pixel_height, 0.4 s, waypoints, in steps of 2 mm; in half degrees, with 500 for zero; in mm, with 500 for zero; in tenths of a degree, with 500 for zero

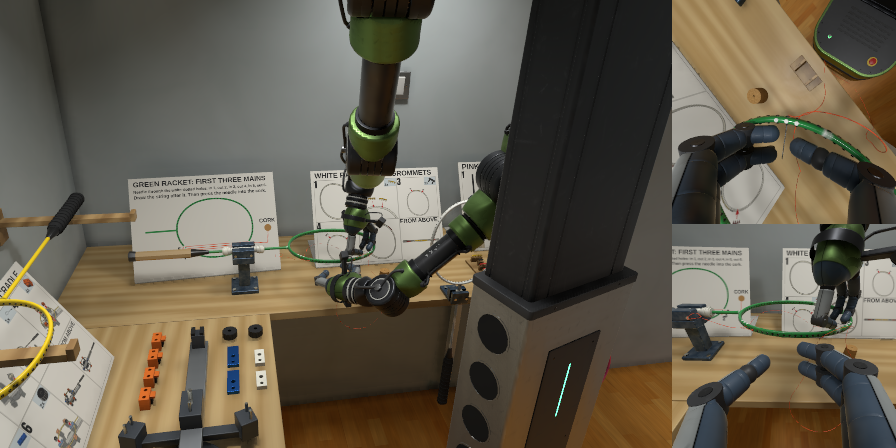R 18 651 1122, -19 24 95, 97 -10 22, 29, tips 0 -24 145, 12 22 146, -12 22 146. L 97 668 1266, 22 96 14, -54 24 -81, 10, tips 0 14 129, 12 -13 130, -12 -13 130. Base. Camera 1561, 1 42 91, 100 -3 0

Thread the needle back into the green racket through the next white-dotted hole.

R334271455500500500499t500500500i500500500m500500500 L362250449500500500501t500500500i500499500m500500500
